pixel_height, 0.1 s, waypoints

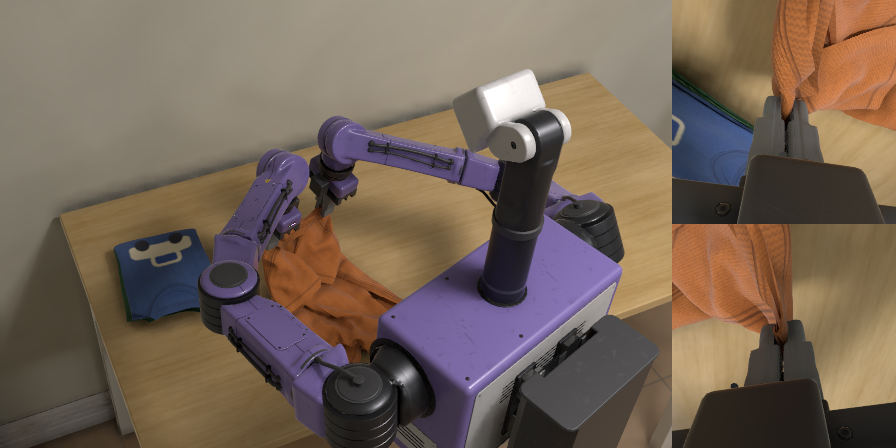R 16 1336 1402, -14 98 15, -65 -21 73, 7. L -92 1336 1306, -14 98 16, 66 21 -73, 6. Base. Camera 1466, 2 70 71, 100 -3 0

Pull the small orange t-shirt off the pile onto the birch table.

R312212087507500506501 L257245086506500505501 B500500500
